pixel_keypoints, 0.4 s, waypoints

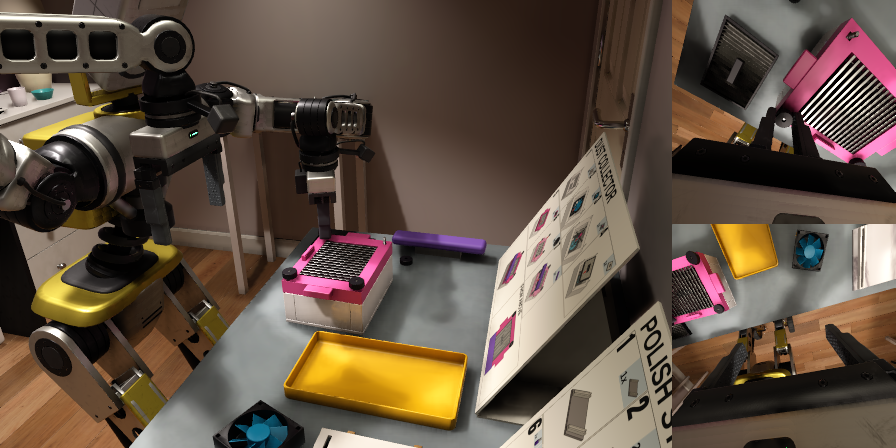R -184 -12 725, 6 90 43, -36 42 -83, 110. L -21 8 1047, 6 90 44, 5 43 -90, 23. Base. Camera 1351, -6 -90 -43

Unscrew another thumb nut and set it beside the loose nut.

R339346500 L483413500494510505482500495 B500500500
